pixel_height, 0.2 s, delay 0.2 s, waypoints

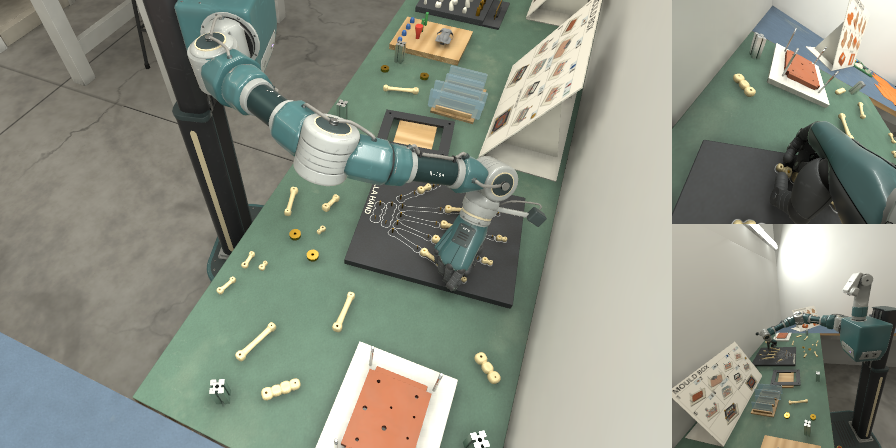R 248 857 497, 10 99 -7, -64 1 -77, 6, tips 18 32 106, 18 62 108, 6 44 73, -10 41 64, -21 39 58. Base. Camera 877, -1 80 60, 100 1 0

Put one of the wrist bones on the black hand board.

R462273042500501500499t500500500i500500500m500500500r500500501l501500501 B500500500
